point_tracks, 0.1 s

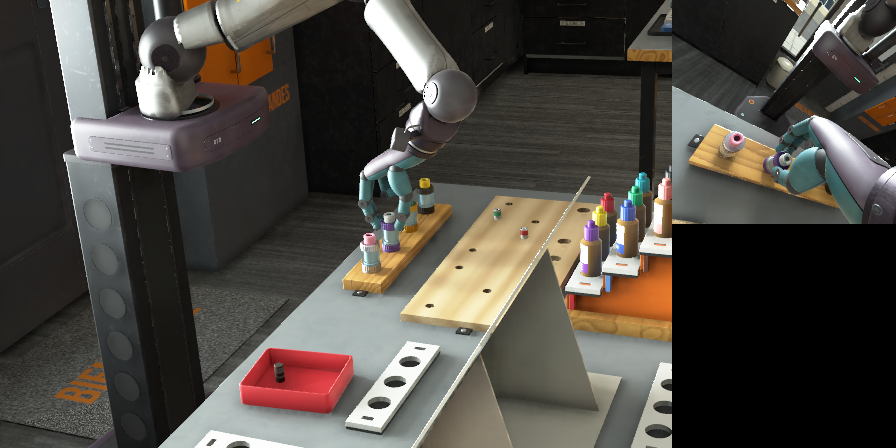R 82 -4 1744, 9 93 37, -83 -14 55, 20, tips 15 28 124, 24 62 124, 5 64 125, -10 43 56, -22 42 51. Base. Camera 733, -8 -92 -38
0: (381.8, 147.3, 1.700)
1: (398.4, 222.4, 1.733)
2: (376.4, 218.8, 1.755)
3: (0.015, 0.028, 0.124)
4: (0.024, 0.062, 0.124)
5: (0.005, 0.064, 0.125)
6: (-0.010, 0.043, 0.056)
7: (-0.022, 0.042, 0.051)
base: (0.000, 0.000, 0.000)

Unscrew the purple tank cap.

0: (382.8, 147.4, 1.701)
1: (396.3, 219.7, 1.746)
2: (380.4, 221.4, 1.745)
3: (0.014, 0.048, 0.118)
4: (0.023, 0.056, 0.122)
5: (0.005, 0.055, 0.121)
7: (-0.021, 0.041, 0.052)
